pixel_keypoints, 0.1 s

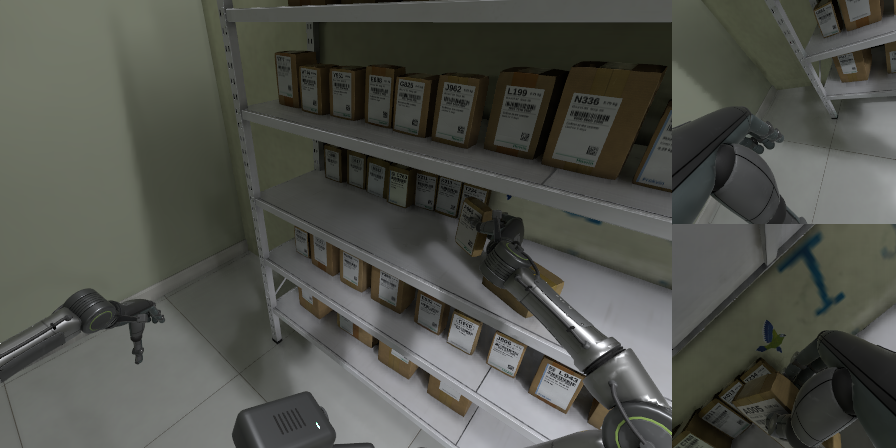R 389 -12 929, -28 -27 92, 95 -18 24, 27, tips 19 31 148, 25 77 149, 4 77 149, -15 76 145, -33 76 130. L -518 314 964, 2 85 52, 4 52 -85, 114, tips 18 13 147, 25 -124 148, 5 -124 149, -15 -125 145, -33 -123 122. Camera 1515, -2 -85 -52

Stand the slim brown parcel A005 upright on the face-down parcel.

R684507442643487450653484446t499519495i500490497m500496498r500497499l500500500 L300620500303698500323640500
